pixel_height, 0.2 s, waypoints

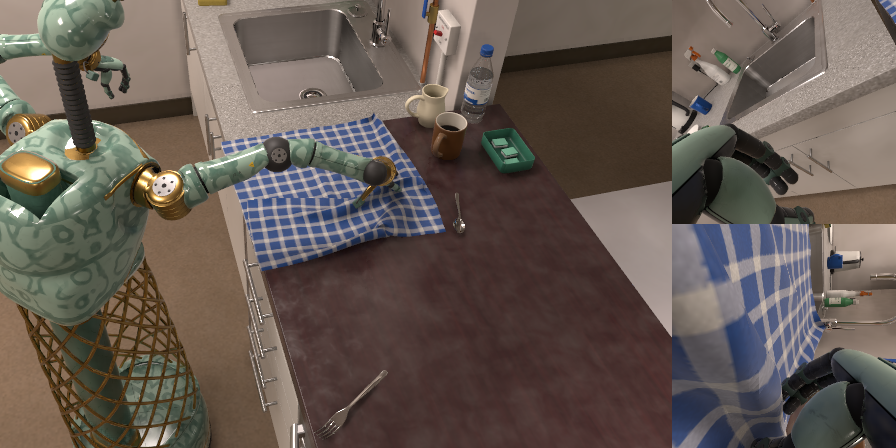R 204 1157 1268, 59 78 21, -28 -5 96, 32, tips 13 17 104, 18 61 105, 4 62 105. L -480 1070 1459, 0 100 0, -62 0 -78, 22, tips 13 -22 105, 18 -57 106, 4 -57 106. Camera 1173, 4 72 69, 100 -5 0

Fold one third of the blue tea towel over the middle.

R394180016500500500493t500504500i500495500m500496500 L116090103500500500501t500500500m500501499
